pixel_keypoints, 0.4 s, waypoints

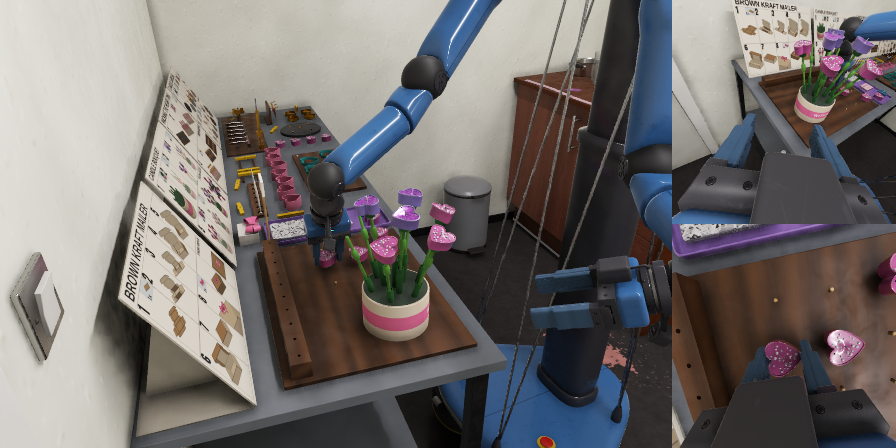R -20 73 1157, 0 71 71, 97 -18 18, 42. L 294 108 715, -83 19 52, 39 -46 80, 73. Base. Camera 660, -6 -88 -48

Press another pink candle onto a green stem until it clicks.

R469434423466513414485496426 L802597500 B500500500
